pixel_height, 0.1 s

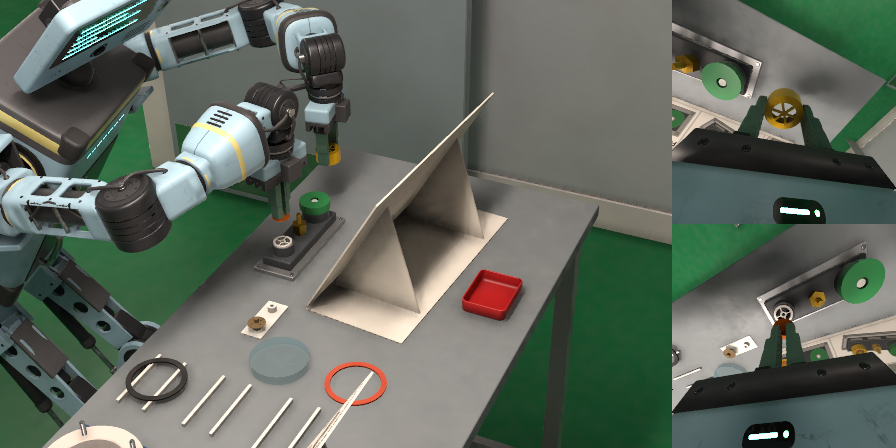R -148 1083 1631, 0 100 0, 64 0 77, 8. L -63 1089 1836, 0 100 0, 30 0 96, 47. Base. Camera 1205, -3 57 82, 100 4 0

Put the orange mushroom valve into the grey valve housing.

R280212114500500500492 L327151116500500500490 B500500500
